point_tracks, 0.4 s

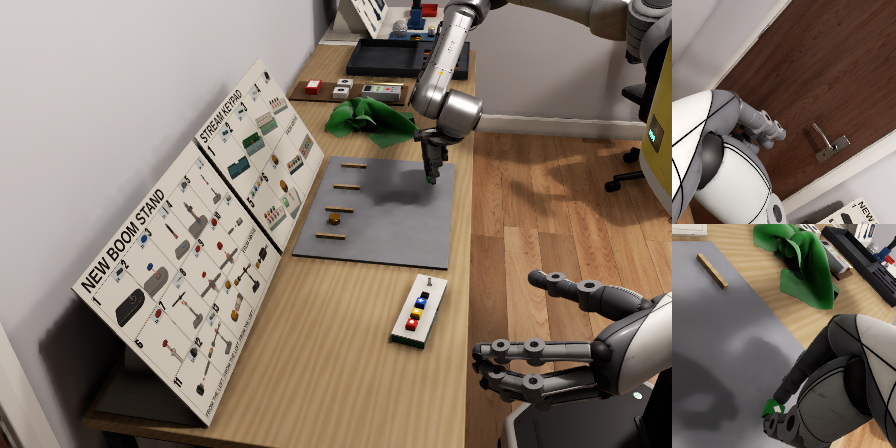R 221 -115 1437, 3 82 58, -17 -56 81, 3, tips 16 36 134, 17 64 136, 7 48 74, -11 44 66. L 168 84 575, -79 -15 60, 56 -57 60, 104, tips 9 10 133, 25 -112 135, 6 -113 135, -11 -113 131. Base. Camera 794, -3 -82 -58
0: (433.1, 127.1, 1.368)
1: (431.6, 176.3, 1.428)
2: (428.6, 171.3, 1.447)
3: (0.016, 0.036, 0.134)
4: (0.017, 0.064, 0.136)
5: (0.007, 0.048, 0.074)
6: (-0.011, 0.044, 0.066)
10: (657.3, 348.0, 0.503)
11: (540.1, 272.0, 0.612)
12: (488.0, 359.7, 0.538)
13: (0.009, 0.010, 0.133)
14: (0.025, -0.112, 0.135)
15: (0.006, -0.113, 0.135)
16: (-0.011, -0.113, 0.131)
base: (0.000, 0.000, 0.000)

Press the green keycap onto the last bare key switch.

0: (435.1, 125.1, 1.356)
1: (431.3, 174.6, 1.417)
2: (428.5, 170.3, 1.433)
3: (0.016, 0.041, 0.133)
4: (0.018, 0.059, 0.135)
6: (-0.011, 0.044, 0.067)
10: (657.4, 348.0, 0.503)
11: (540.1, 272.0, 0.612)
12: (488.1, 359.7, 0.538)
